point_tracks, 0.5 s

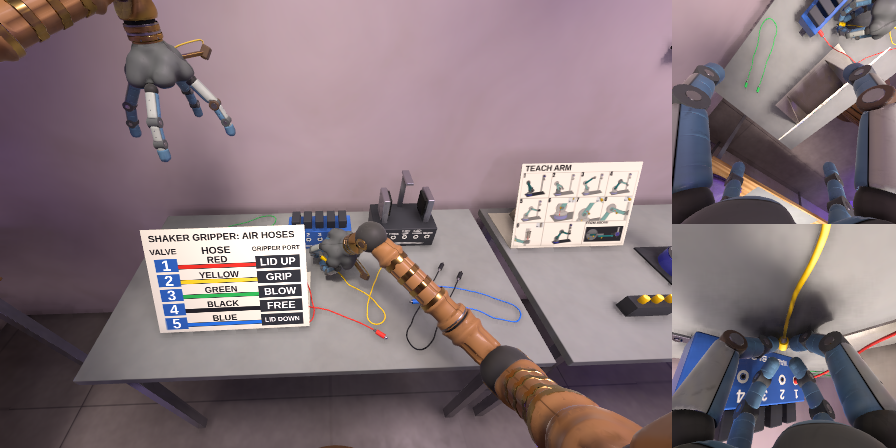R -41 109 970, -47 27 84, -88 -21 -42, 27, tips 0 -23 178, 24 0 179, 0 24 179, -23 0 179. L -362 -222 666, 0 72 69, 100 -2 3, 195, tips 0 110 179, 110 0 179, 0 -110 179, -110 0 179. Base. Camera 780, 0 -72 -70
0: (339.8, 248.1, 0.869)
1: (329.1, 255.9, 0.980)
2: (316.7, 253.6, 0.960)
3: (0.000, -0.023, 0.178)
4: (0.024, 0.000, 0.179)
5: (0.000, 0.024, 0.179)
6: (-0.023, 0.000, 0.179)
10: (160.0, 73.6, 0.582)
11: (227.9, 128.2, 0.669)
12: (135.4, 129.6, 0.663)
13: (0.000, 0.110, 0.179)
14: (0.110, 0.000, 0.179)
15: (0.000, -0.110, 0.179)
16: (-0.110, 0.000, 0.179)
base: (0.000, 0.000, 0.000)

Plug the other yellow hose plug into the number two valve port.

0: (339.7, 249.7, 0.874)
1: (327.8, 257.2, 0.983)
2: (318.0, 255.4, 0.967)
3: (0.000, -0.018, 0.179)
4: (0.019, 0.000, 0.179)
5: (0.000, 0.019, 0.179)
6: (-0.018, 0.000, 0.179)
10: (160.1, 73.6, 0.582)
11: (228.0, 128.2, 0.669)
12: (135.5, 129.6, 0.663)
